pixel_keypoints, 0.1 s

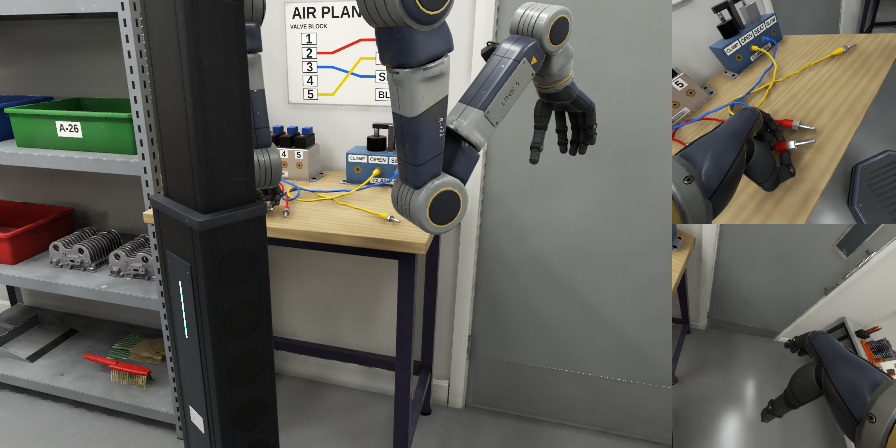R 381 -127 945, 1 94 34, 75 -23 62, 96, tips 15 -12 123, 21 106 124, 4 106 125, -13 107 122, -28 104 102. L -174 -33 1355, 21 97 10, -76 23 -61, 5, tips 17 -32 105, 18 -60 106, 7 -44 70, -10 -40 62, -21 -40 56. Base. Camera 1276, -1 -94 -34

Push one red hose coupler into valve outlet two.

R722288500696399500728385500 L420409500428479502434477498t501498500i501503499m500500498r500500497l500500498 B500500500
